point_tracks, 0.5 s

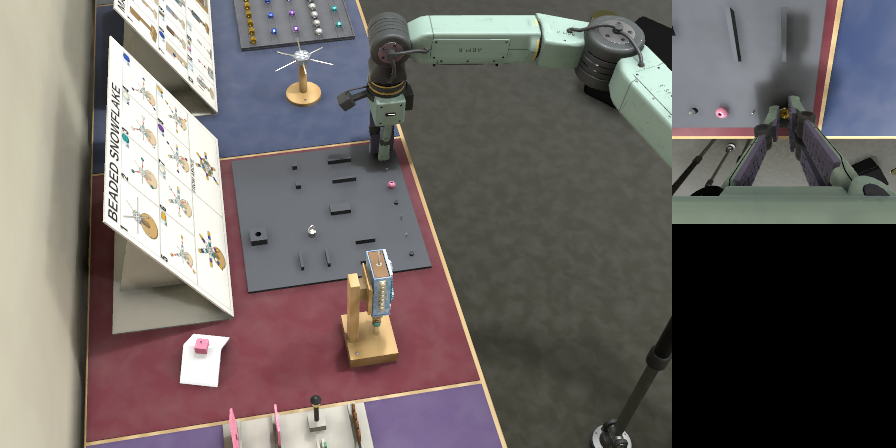R 87 -141 1565, 0 66 75, -17 -74 65, 10. Base. Camera 1110, 0 -66 -75
0: (384.6, 97.7, 1.475)
1: (383.4, 152.8, 1.555)
2: (380.1, 141.8, 1.575)
base: (0.000, 0.000, 0.000)

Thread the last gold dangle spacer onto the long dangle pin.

0: (385.2, 88.8, 1.453)
1: (383.8, 144.7, 1.535)
2: (380.7, 134.5, 1.553)
